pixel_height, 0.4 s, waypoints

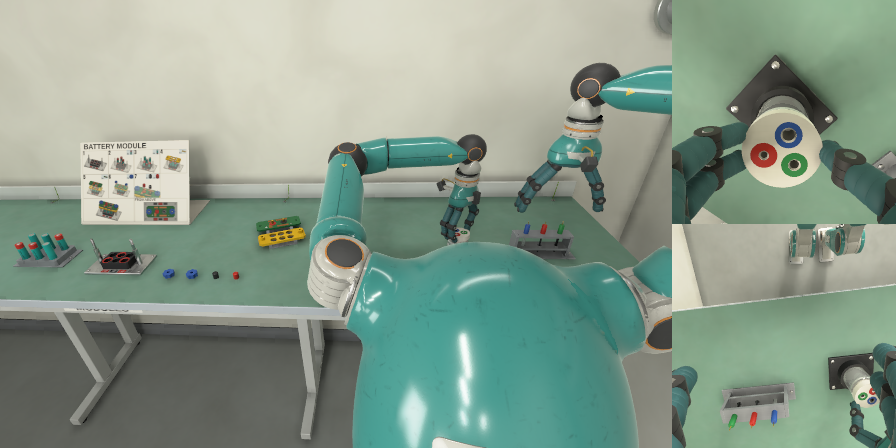R 445 374 667, 0 100 0, -99 0 15, 126, tips 0 -75 146, 12 74 147, -12 74 147. L 311 545 842, 1 100 0, 80 0 59, 50, tips 0 33 145, 12 -33 146, -12 -33 146. Camera 645, -3 51 86, 100 5 0

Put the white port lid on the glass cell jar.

R558203271 L458232097500500500485t500482495i500514497m500514497
